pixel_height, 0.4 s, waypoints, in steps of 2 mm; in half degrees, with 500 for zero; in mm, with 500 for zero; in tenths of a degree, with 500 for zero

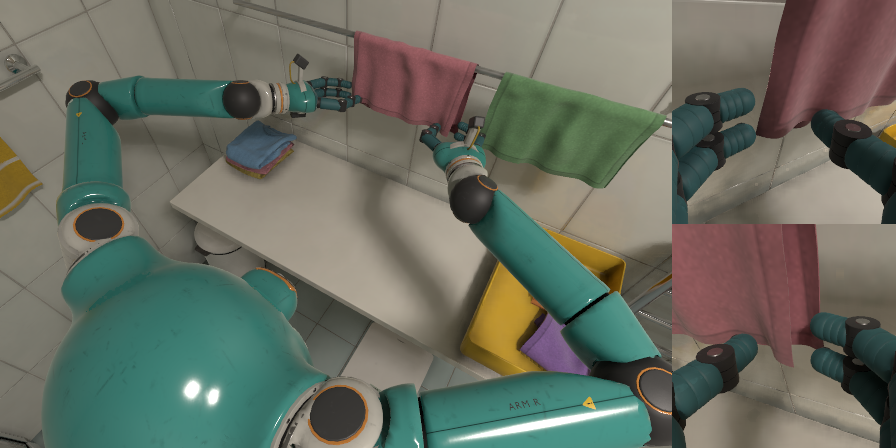R 211 490 604, 6 23 97, 99 14 -9, 31, tips 0 -24 145, 12 23 146, -12 24 146. L 19 489 730, 91 21 36, 40 -14 -91, 32, tips 0 25 145, 12 -25 147, -12 -24 147. Base. Camera 1667, -2 79 61, 100 2 0

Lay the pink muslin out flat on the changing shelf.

R442126589500500500495t500503500i500497500m500497500 L356095589500500500494t500497499i500504500m500503500 B500500500
